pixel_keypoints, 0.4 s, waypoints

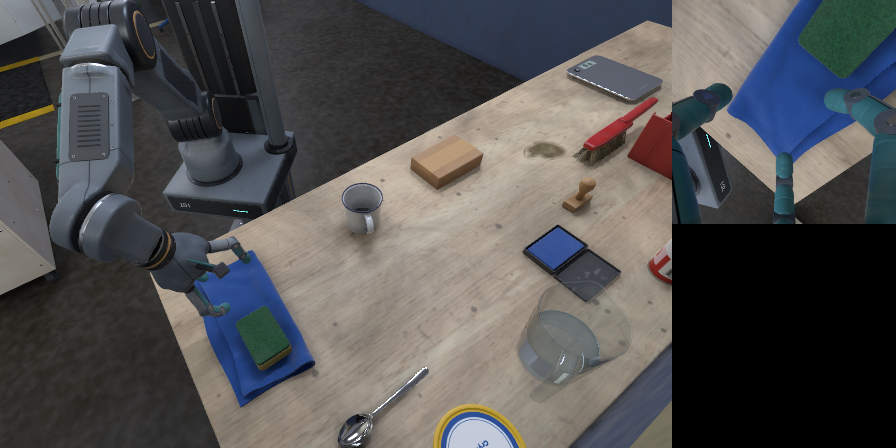R -204 102 674, 34 41 84, -70 71 -7, 84, tips 0 -57 146, 41 24 147, -40 24 146. Camera 662, -6 -64 -76

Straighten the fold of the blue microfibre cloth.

R326529593378558578347591571t500518500i484491500m516491500
